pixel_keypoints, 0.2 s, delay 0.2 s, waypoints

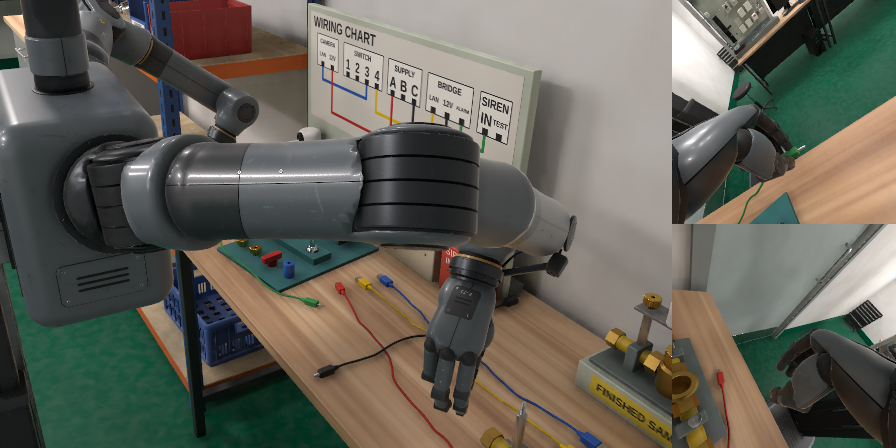R 154 207 849, -2 89 45, -48 39 -79, 26, tips 17 25 124, 25 68 125, 6 68 125, -13 40 67. L -311 -60 1535, -2 89 45, 84 -23 50, 6, tips 17 -36 123, 25 -58 125, 6 -59 124, -14 -43 56. Base. Camera 747, 2 -89 -45

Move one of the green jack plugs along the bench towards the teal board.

R634629499628735498617764502t500500500i500499500m500499500r500501499 L355414534362484533354486535t503477490i499514495m500511495r500500500
